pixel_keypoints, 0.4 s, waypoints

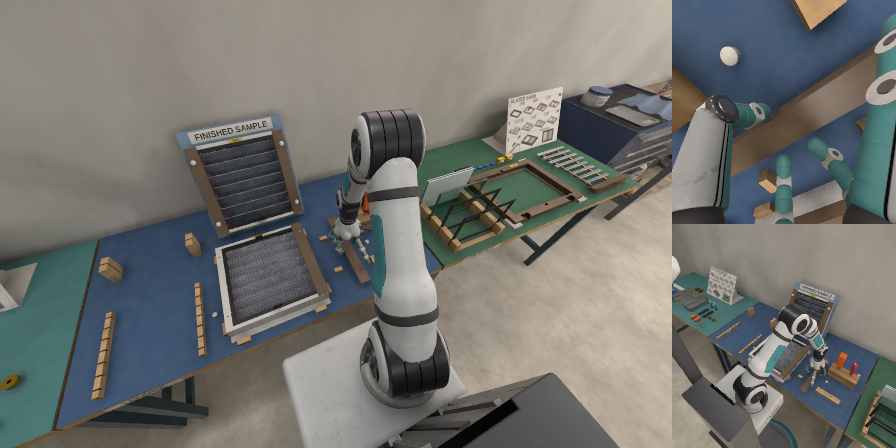R 41 80 989, -1 64 76, -92 30 -26, 54, tips 0 -35 146, 112 -36 129, 21 28 147, -21 28 147, -112 -37 129. Base. Camera 846, 0 -64 -77

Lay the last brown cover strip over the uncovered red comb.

R510502508519526510500536507t500500500i500500499m500500499r500500500l500500500 B500500500
